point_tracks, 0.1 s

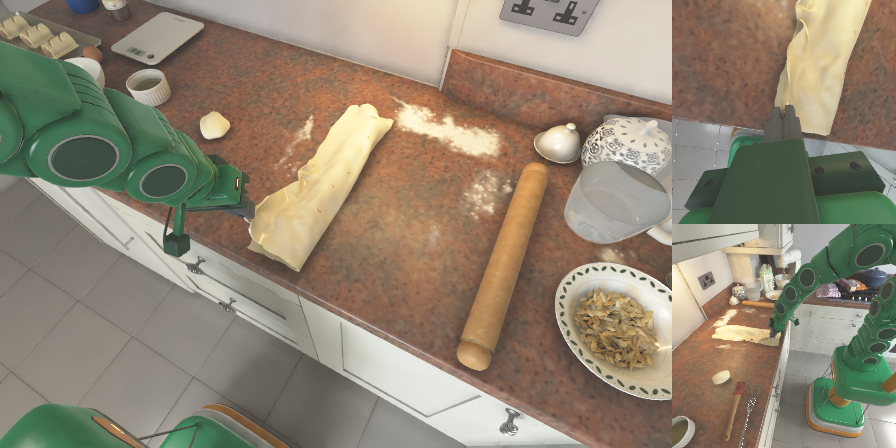R -152 -25 591, 26 25 93, 97 -5 -26, 5. Camera 1481, -3 -53 -84
0: (199.3, 182.6, 0.479)
1: (237.1, 208.6, 0.594)
2: (250.5, 207.7, 0.588)

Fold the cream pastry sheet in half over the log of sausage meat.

0: (197.1, 200.6, 0.500)
1: (235.7, 223.9, 0.614)
2: (249.5, 223.5, 0.606)
